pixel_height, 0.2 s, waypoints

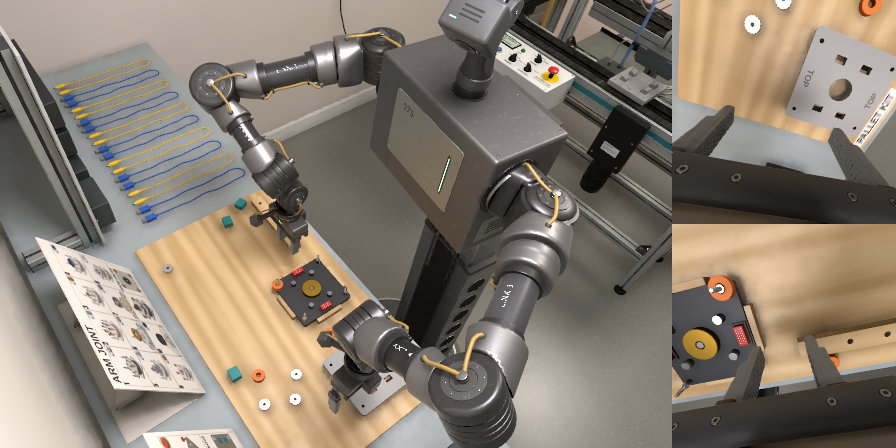R -50 1157 839, 0 100 -1, -61 1 79, 48. L 113 1094 423, 0 100 0, 73 0 69, 110. Base. Camera 1250, 5 79 62, 100 -7 0

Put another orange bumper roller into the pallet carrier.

R293226092501500500500 L354387156 B500500501
